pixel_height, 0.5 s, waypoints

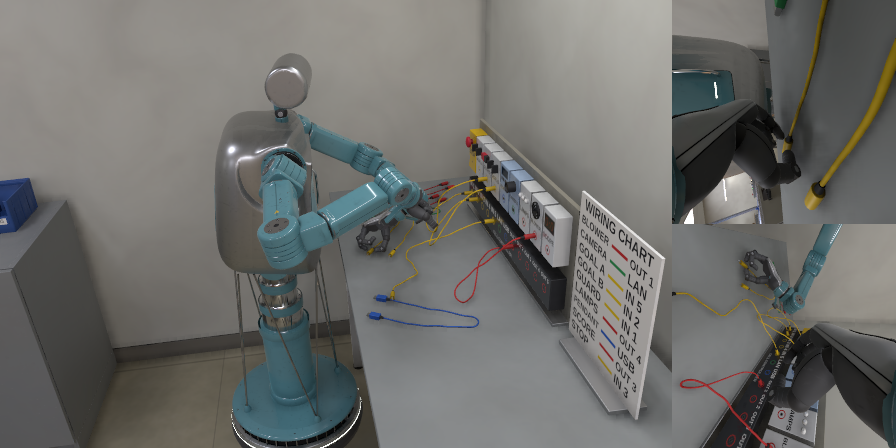R 190 693 1390, 66 74 6, -9 0 100, 11, tips 17 28 107, 17 66 108, 6 43 74. L 25 916 1660, -32 74 -59, 88 0 -47, 11, tips 17 -28 106, 17 -66 108, 7 -43 75. Base. Camera 921, -4 44 90, 100 9 0

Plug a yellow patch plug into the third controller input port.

R434221228500500500501t500500500i500500500m500501499 L369253000501500499493t501495500i501505500m500500500
